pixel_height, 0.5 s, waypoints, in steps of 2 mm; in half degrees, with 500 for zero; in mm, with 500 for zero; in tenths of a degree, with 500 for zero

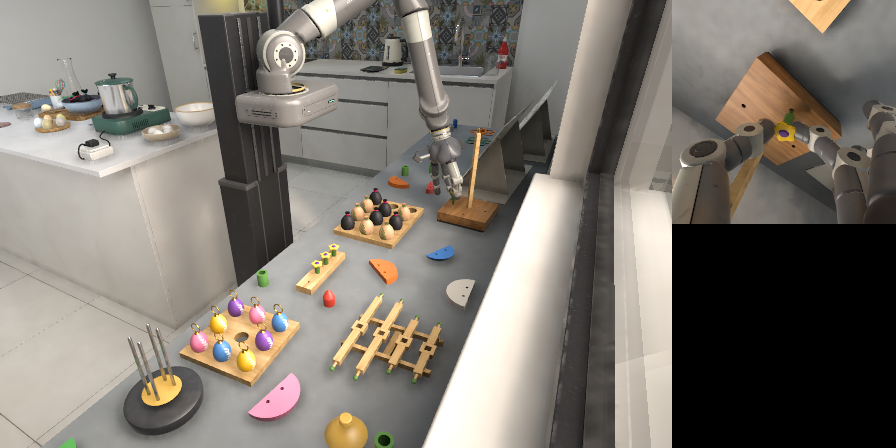R 360 570 1246, 26 94 -24, -5 26 96, 15, tips 0 -22 175, 30 95 176, 0 17 177, -30 94 176. Base. Camera 1451, -2 48 88, 100 3 0

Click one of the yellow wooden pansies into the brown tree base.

R453192437500500500485t500513495i500500500m500481492r500500500 B500500500
